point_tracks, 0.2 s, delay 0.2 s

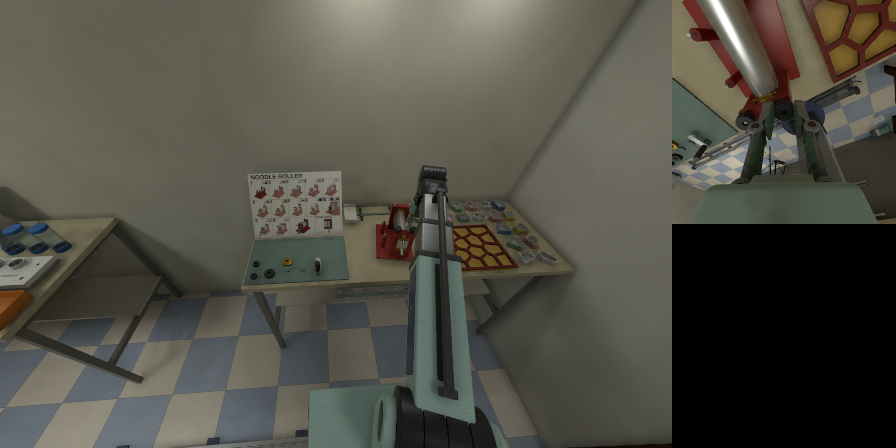R 302 16 866, 0 72 69, 90 31 -32, 25. Base. Camera 791, 0 -72 -69
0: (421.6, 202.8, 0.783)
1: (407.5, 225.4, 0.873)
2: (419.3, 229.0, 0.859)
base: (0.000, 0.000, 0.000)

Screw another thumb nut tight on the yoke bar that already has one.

0: (421.6, 203.3, 0.784)
1: (409.0, 225.9, 0.874)
2: (417.6, 229.2, 0.861)
